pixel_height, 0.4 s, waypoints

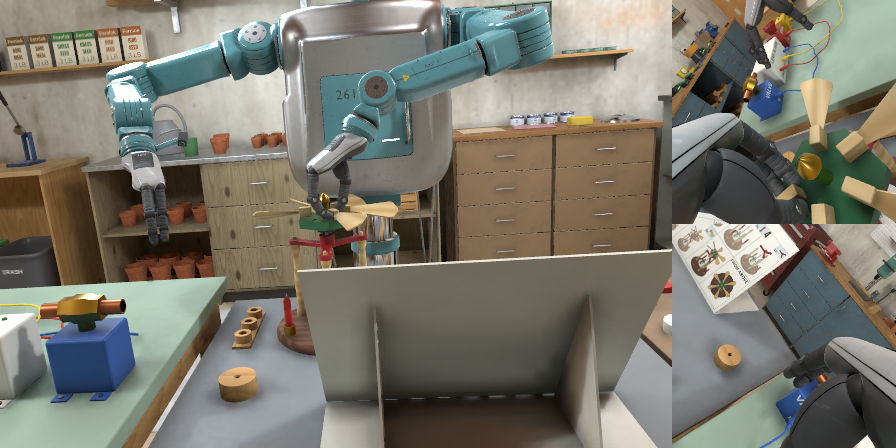R -333 226 961, 1 100 0, 32 0 -95, 96, tips 15 -12 123, 21 106 124, 4 106 125. L -26 223 982, 1 100 0, 88 -1 47, 11, tips 15 -32 124, 21 -58 125, 4 -59 125. Base. Camera 469, -2 25 97, 100 8 0

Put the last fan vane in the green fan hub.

Rt500500500i500500500m500500500 L330204255500500500508t500503500i500494500m500495500
